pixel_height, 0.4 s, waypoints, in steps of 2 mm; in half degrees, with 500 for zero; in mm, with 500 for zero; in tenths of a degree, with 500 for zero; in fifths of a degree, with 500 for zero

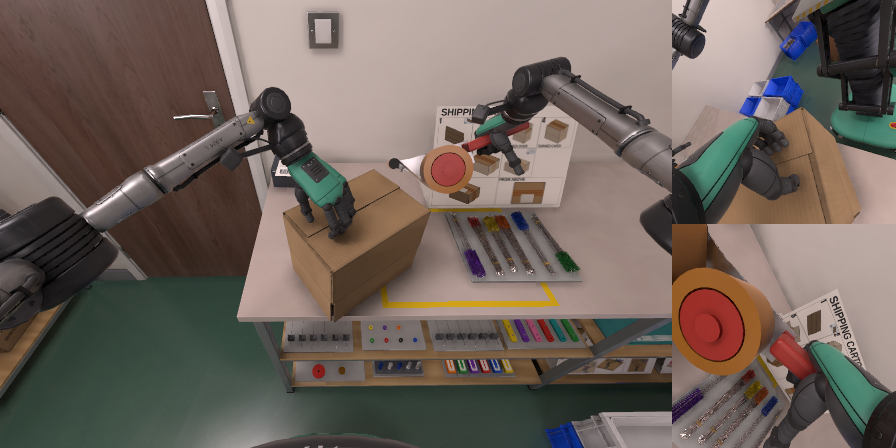R 373 382 563, 33 93 -18, -24 27 93, 50, tips 6 -25 116, 20 42 66, 5 38 66, -8 32 62, -19 32 89. L -28 392 374, 3 100 7, -78 -2 62, 44, tips 15 -17 124, 21 -77 125, 4 -76 125, -13 -77 121, -28 -79 109. Base. Head 0 45. Camera 1432, 0 72 69, 100 0 0

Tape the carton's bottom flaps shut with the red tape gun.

R485151527523481495501t501499500i500502494m500500499r500502497l501500500 L320225518500500500499t500499500i500499500m500500500r500500500l500500500 B500500500
